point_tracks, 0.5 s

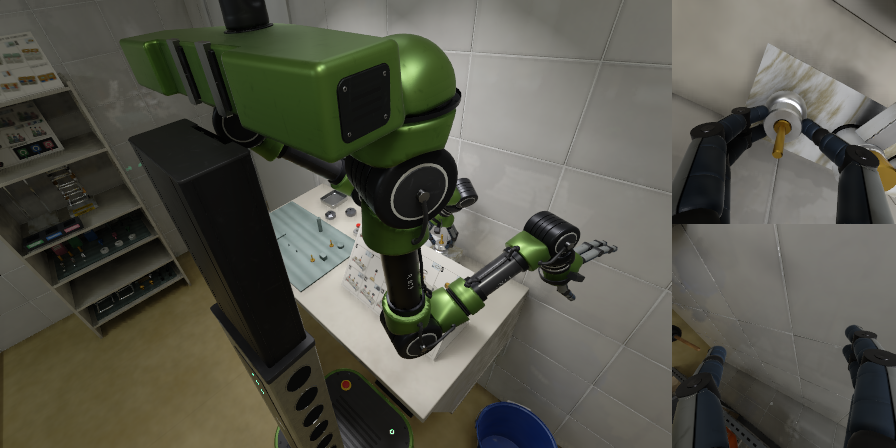R 612 117 782, 88 16 45, 33 -88 -34, 126, tips 0 -75 146, 12 74 147, -12 74 147. L 389 69 1192, 20 80 57, -86 -14 49, 33, tips 0 26 145, 12 -25 147, -12 -24 146. Base. Camera 939, -12 -78 -61
0: (558.6, 266.4, 0.728)
1: (569.3, 295.3, 0.806)
2: (605.0, 245.3, 0.757)
3: (0.000, -0.075, 0.146)
4: (0.012, 0.074, 0.147)
5: (-0.012, 0.074, 0.147)
10: (439.7, 215.4, 1.123)
11: (432.7, 240.5, 1.205)
12: (447.4, 242.8, 1.179)
13: (0.000, 0.026, 0.145)
14: (0.012, -0.025, 0.147)
15: (-0.012, -0.024, 0.146)
base: (0.000, 0.000, 0.000)

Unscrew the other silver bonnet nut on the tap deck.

0: (558.7, 266.4, 0.728)
1: (569.3, 295.3, 0.806)
2: (605.0, 245.3, 0.757)
10: (440.6, 214.9, 1.126)
11: (433.6, 238.6, 1.214)
12: (447.0, 245.0, 1.171)
13: (0.000, 0.030, 0.145)
14: (0.012, -0.029, 0.147)
15: (-0.012, -0.028, 0.147)
